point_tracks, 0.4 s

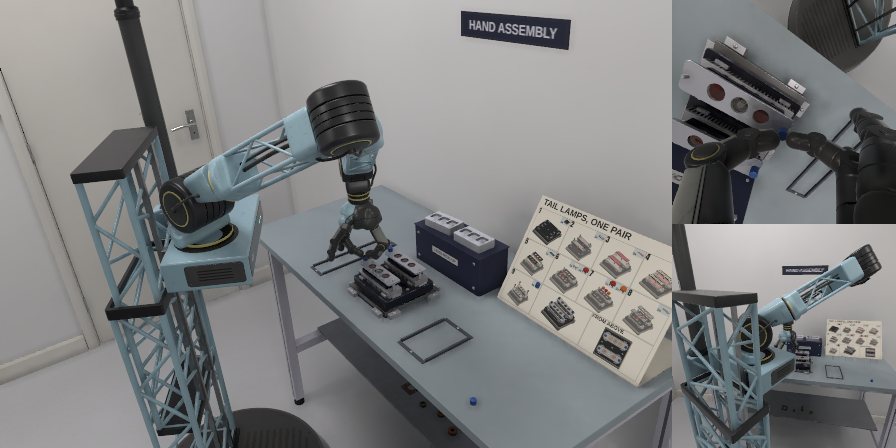R 81 91 1629, 11 88 46, -86 -15 48, 6, tips 0 -17 158, 30 95 177, 0 12 160, -30 95 176. Base. Camera 936, -10 -88 -46
0: (359.9, 217.5, 1.574)
1: (367.6, 255.8, 1.623)
2: (359.4, 254.1, 1.636)
3: (0.000, -0.017, 0.158)
4: (0.030, 0.095, 0.177)
5: (0.000, 0.012, 0.160)
6: (-0.030, 0.095, 0.176)
base: (0.000, 0.000, 0.000)

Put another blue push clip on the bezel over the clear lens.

0: (360.0, 218.4, 1.575)
1: (366.7, 256.4, 1.626)
2: (360.5, 255.1, 1.635)
3: (0.000, -0.013, 0.156)
4: (0.030, 0.094, 0.177)
5: (0.000, 0.007, 0.157)
6: (-0.030, 0.096, 0.176)
